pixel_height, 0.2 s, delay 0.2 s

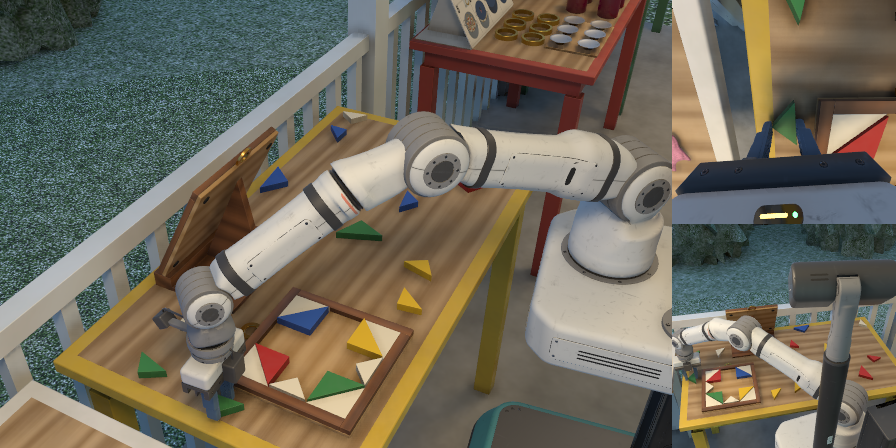R -191 937 786, 0 100 0, 40 0 92, 33. Base. Camera 960, 0 60 80, 100 1 0

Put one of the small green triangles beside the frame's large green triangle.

R219391048500499500496 B500500500
